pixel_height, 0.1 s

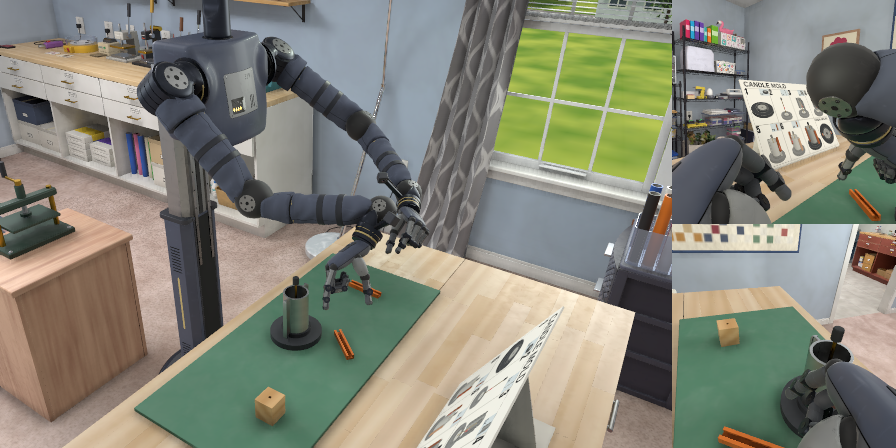R 47 715 996, 11 85 -52, -95 -6 -30, 57, tips 16 -1 125, 15 98 126, 6 44 74, -10 40 66, -22 40 59. L 165 685 1181, -47 59 -66, -47 46 75, 14, tips 15 -26 124, 15 -67 126, 6 -44 74, -10 -40 66, -21 -39 60. Base. Camera 814, 1 47 89, 100 -3 0

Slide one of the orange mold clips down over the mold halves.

R344310075500500500485t499512500i500488500m500500500r500500500l500500500 L393247129500500500501t500500500i500500500m500500500r500500500l501500499 B500500500
